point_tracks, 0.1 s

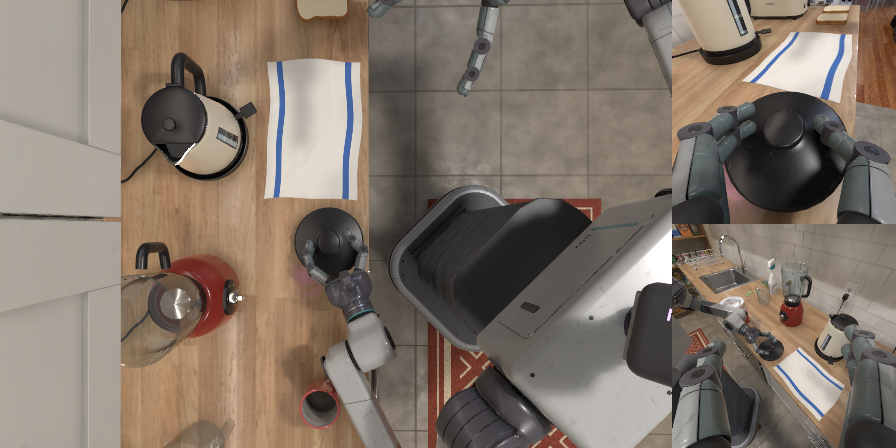R 111 -228 662, -60 67 44, -75 -66 -2, 126, tips 0 -75 146, 12 74 147, -12 74 147. L -14 39 1082, -36 -80 47, 93 -35 10, 64, tips 0 41 146, 12 -40 147, -12 -39 147. Camera 1125, -4 -1 -100
0: (491.0, -39.9, 0.609)
1: (464.9, 82.3, 0.664)
2: (379.2, 5.8, 0.661)
3: (0.000, -0.075, 0.146)
4: (0.012, 0.074, 0.147)
5: (-0.012, 0.074, 0.147)
10: (349.6, 291.8, 1.025)
11: (346.9, 234.6, 1.087)
12: (309.5, 248.9, 1.078)
13: (0.000, 0.041, 0.146)
14: (0.012, -0.040, 0.147)
15: (-0.012, -0.039, 0.147)

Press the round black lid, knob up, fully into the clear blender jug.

0: (491.6, -39.8, 0.609)
1: (465.4, 82.5, 0.663)
2: (379.6, 5.9, 0.661)
10: (349.9, 291.9, 1.025)
11: (347.3, 234.6, 1.086)
12: (309.5, 249.1, 1.077)
13: (0.000, 0.042, 0.146)
15: (-0.012, -0.040, 0.147)
